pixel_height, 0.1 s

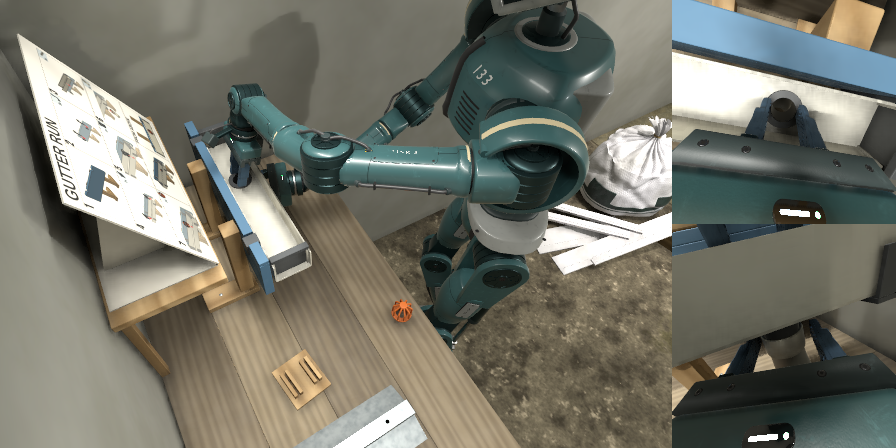R -232 895 761, -98 0 -20, -20 0 98, 68. L -227 838 761, -22 97 -13, -48 1 88, 36. Base. Camera 1043, 0 80 59, 100 0 0

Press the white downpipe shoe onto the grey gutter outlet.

R249188148500500500500 L235163242500500500500 B500500500
